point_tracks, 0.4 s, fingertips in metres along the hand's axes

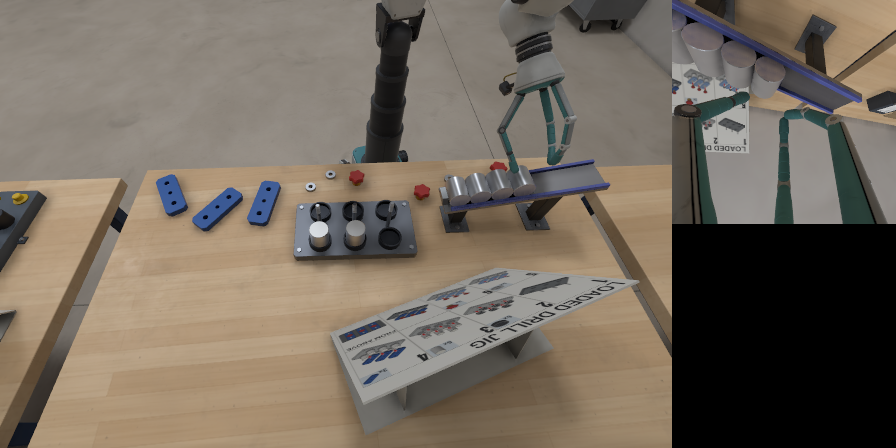R 443 -133 629, 27 95 17, 93 -21 -30, 39, tips 0 -65 199, 6 3 199, -6 3 199. Base. Camera 679, -3 -54 -84
0: (540.2, 99.7, 0.609)
1: (533.1, 162.7, 0.638)
2: (565.9, 154.7, 0.620)
3 thumb: (0.000, -0.065, 0.199)
4 index: (0.006, 0.003, 0.199)
5 middle: (-0.006, 0.003, 0.199)
base: (0.000, 0.000, 0.000)

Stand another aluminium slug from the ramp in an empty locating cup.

0: (534.3, 111.6, 0.631)
1: (527.6, 171.9, 0.660)
2: (559.0, 164.5, 0.642)
4 index: (0.005, 0.004, 0.200)
5 middle: (-0.005, 0.003, 0.200)
